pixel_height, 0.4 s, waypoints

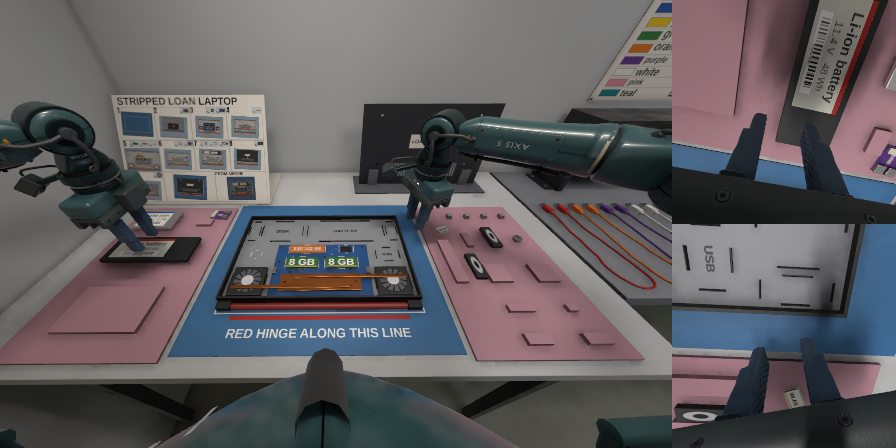R 190 346 411, -1 100 0, -28 -1 96, 30. L -381 312 315, 0 100 0, 0 0 100, 33. Base. Head -2 41. Camera 402, 0 66 75, 100 0 0

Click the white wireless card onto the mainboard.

R447216050500489499500 L142237090 B500500500
